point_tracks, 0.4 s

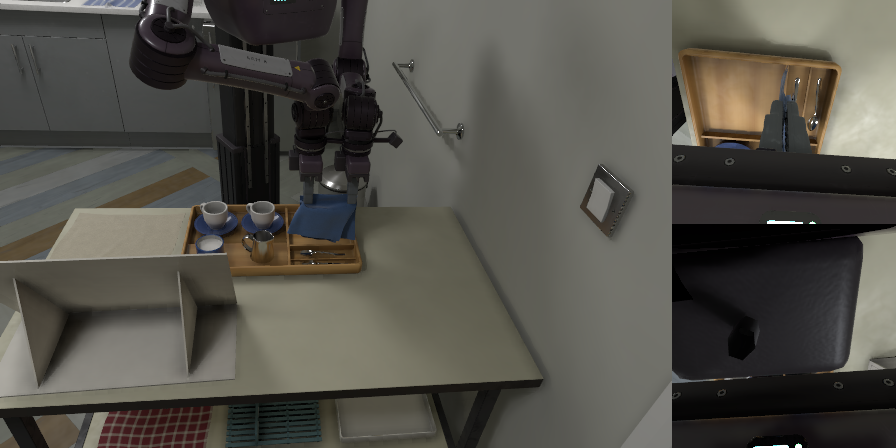R -64 -62 1106, -7 81 58, 12 58 -80, 3. L 36 -62 1121, -7 81 58, 12 59 -80, 3. Base. Camera 758, 7 -81 -58
0: (309.0, 148.9, 1.037)
1: (306.6, 193.3, 1.115)
2: (307.3, 198.7, 1.097)
10: (355.3, 150.0, 1.051)
11: (351.2, 198.9, 1.112)
12: (349.8, 193.7, 1.130)
base: (0.000, 0.000, 0.000)

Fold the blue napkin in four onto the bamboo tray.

0: (310.1, 149.4, 1.036)
1: (307.5, 193.6, 1.115)
2: (308.3, 199.3, 1.096)
10: (356.4, 150.6, 1.050)
11: (352.2, 199.3, 1.112)
12: (350.9, 194.4, 1.129)
base: (-0.004, 0.000, -0.023)
